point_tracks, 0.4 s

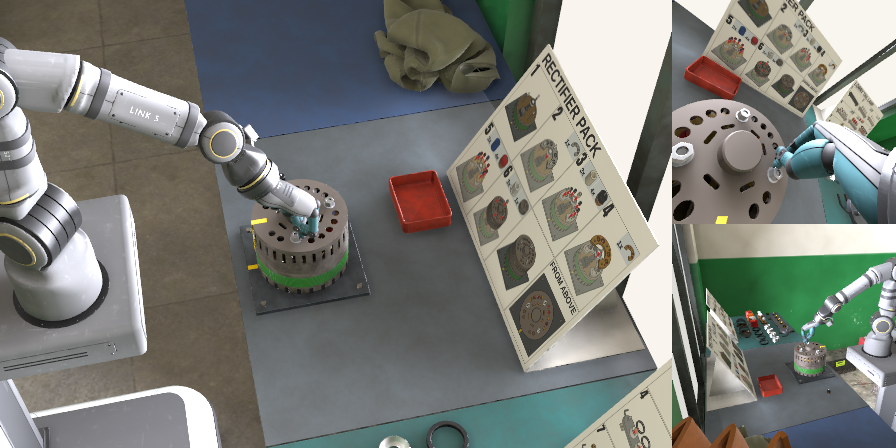R -55 14 1496, 2 65 76, 96 21 -20, 0, tips 22 54 95, 14 41 104, 5 36 59. Base. Camera 1279, -2 -65 -76
0: (294.9, 178.4, 1.404)
1: (292.7, 230.9, 1.498)
2: (305.3, 233.7, 1.494)
3: (0.022, 0.054, 0.095)
4: (0.014, 0.041, 0.104)
5: (0.005, 0.036, 0.059)
base: (0.000, 0.000, 0.000)

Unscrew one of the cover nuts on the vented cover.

0: (292.5, 178.4, 1.404)
1: (289.7, 232.3, 1.496)
2: (302.9, 232.1, 1.496)
3: (0.018, 0.067, 0.085)
4: (0.023, 0.008, 0.076)
5: (0.005, 0.037, 0.056)
